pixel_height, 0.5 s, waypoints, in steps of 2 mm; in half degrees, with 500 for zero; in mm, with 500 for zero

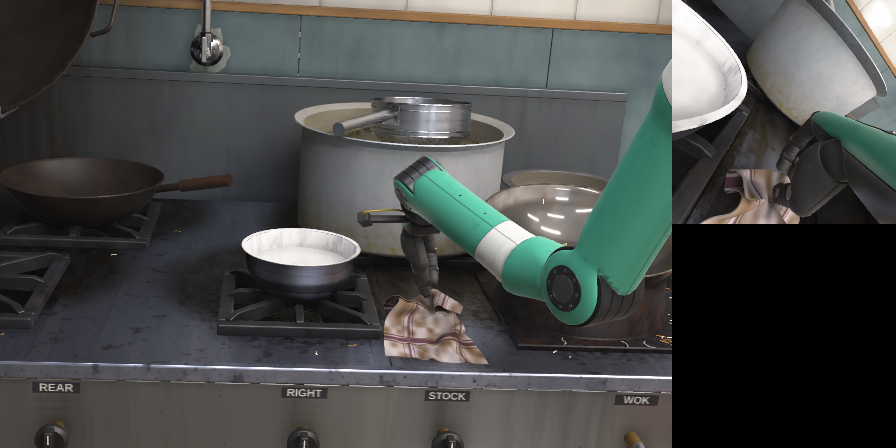R 191 587 1643, 22 97 12, 5 -14 99, 19, tips 21 38 153, 30 78 155, 6 78 154. Camera 1442, 2 29 96, 100 -6 0

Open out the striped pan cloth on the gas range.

R431259459501514508501t500499500i500500500m500501500
